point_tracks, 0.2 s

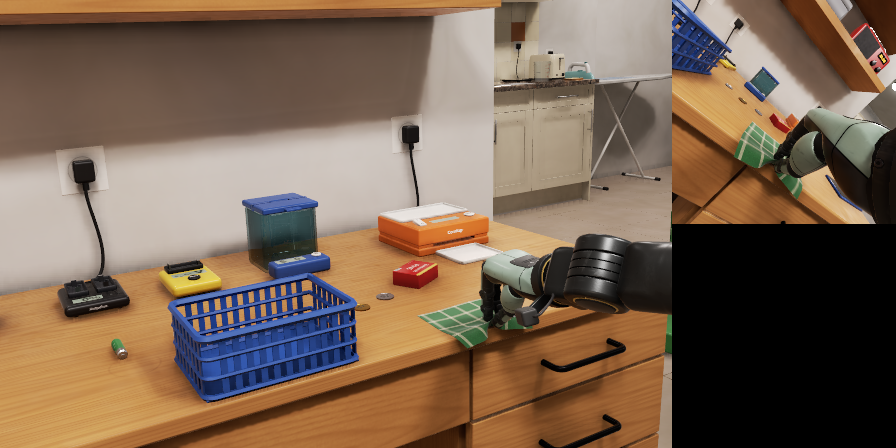R 221 126 936, -3 70 72, -41 -66 62, 0, tips 15 39 125, 22 52 126, 4 49 125, -12 47 122. Camera 376, -5 -97 -24
0: (513.5, 256.6, 0.850)
1: (498.5, 319.2, 0.930)
2: (490.4, 308.4, 0.942)
3: (0.015, 0.039, 0.125)
4: (0.022, 0.052, 0.126)
5: (0.004, 0.049, 0.125)
6: (-0.012, 0.047, 0.122)

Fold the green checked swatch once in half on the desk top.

0: (499.1, 236.1, 0.868)
1: (494.8, 309.1, 0.932)
2: (486.1, 300.4, 0.946)
3: (0.016, 0.051, 0.122)
4: (0.021, 0.043, 0.123)
5: (0.004, 0.048, 0.124)
